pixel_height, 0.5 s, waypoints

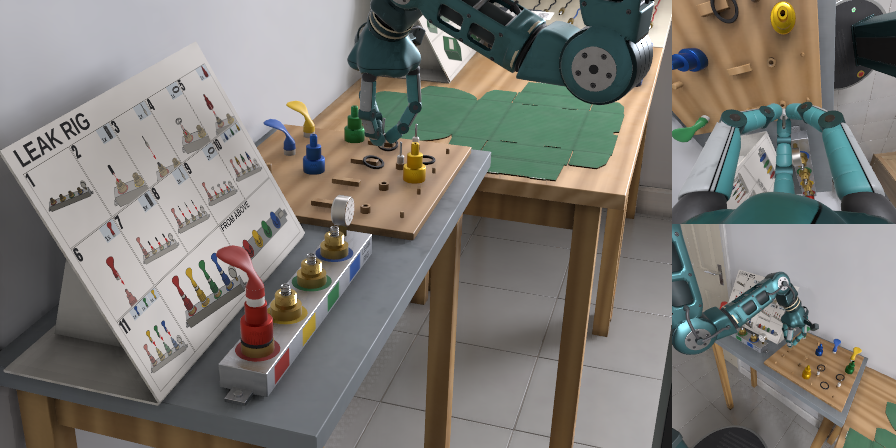R 64 495 1336, 0 100 0, 46 0 -89, 6, tips 0 -12 152, 10 6 152, -10 6 153. Base. Camera 605, 0 43 90, 100 0 0

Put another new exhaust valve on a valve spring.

R360154119500472499494t500507496i491495495m510493494 B501500500
